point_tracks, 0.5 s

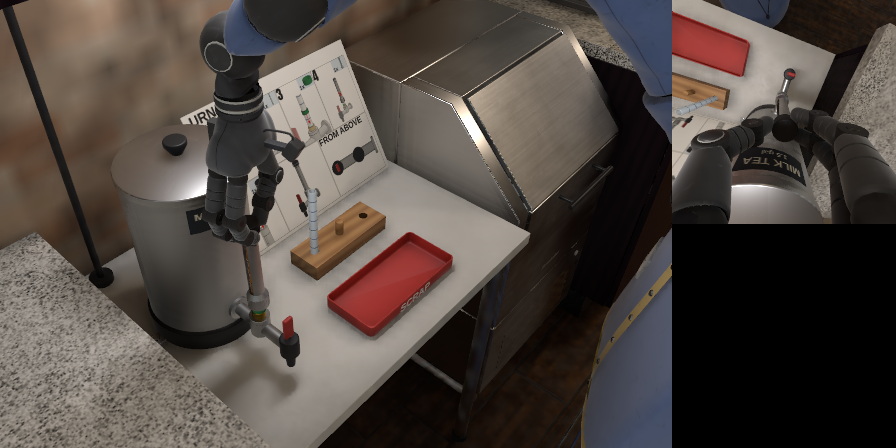R -121 -2 920, -1 78 63, -47 55 -69, 22, tips 0 -24 176, 15 17 177, -15 23 178. Camera 891, -1 -75 -66
0: (242.4, 149.4, 0.845)
1: (257.3, 213.8, 0.935)
2: (240.7, 230.0, 0.906)
3: (0.000, -0.024, 0.176)
4: (0.015, 0.017, 0.177)
5: (-0.015, 0.023, 0.178)

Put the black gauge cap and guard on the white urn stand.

0: (233.8, 85.6, 0.782)
1: (247.4, 164.0, 0.867)
2: (236.0, 173.9, 0.849)
3: (0.000, -0.013, 0.172)
4: (0.015, 0.014, 0.176)
5: (-0.015, 0.010, 0.173)
